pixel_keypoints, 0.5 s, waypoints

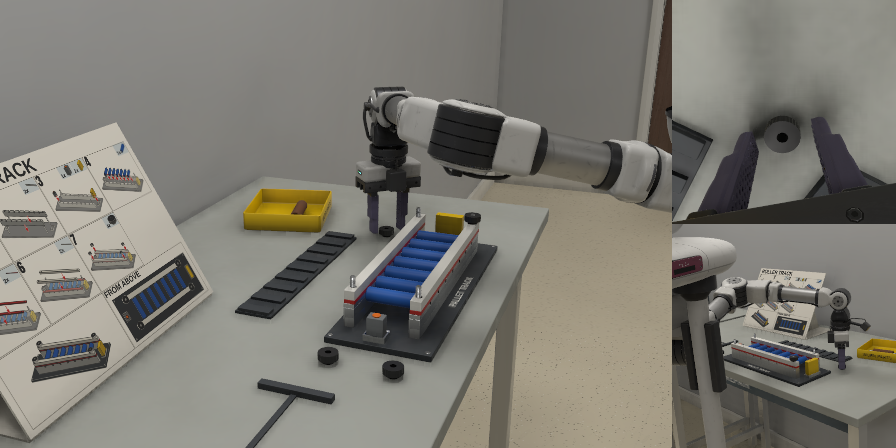R 96 1 1507, 0 94 34, 93 -12 33, 44. Base. Camera 1354, -1 -94 -34

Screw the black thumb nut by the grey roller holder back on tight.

R551411501544505506555503497 B500500500
